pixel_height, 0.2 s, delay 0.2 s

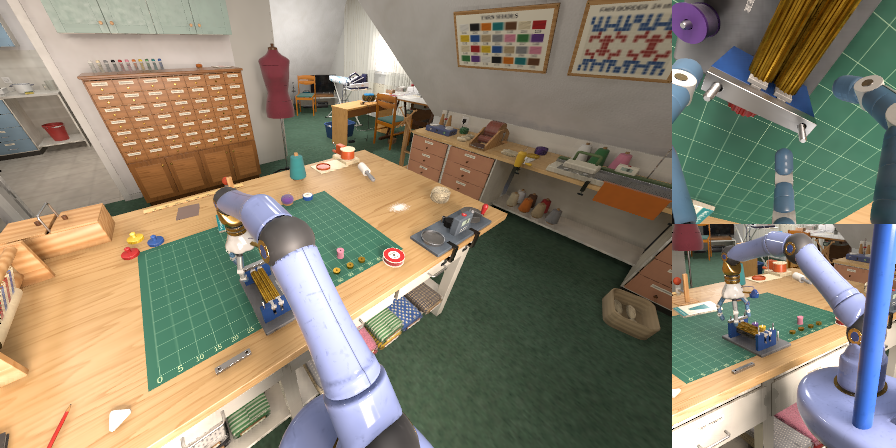R -289 597 572, 0 100 0, -82 0 -58, 99, tips 0 -75 147, 43 25 147, -42 24 146. Camera 689, 0 60 80, 100 0 0

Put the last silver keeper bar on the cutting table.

R247265093500500500491t500500500i494496500m506497500
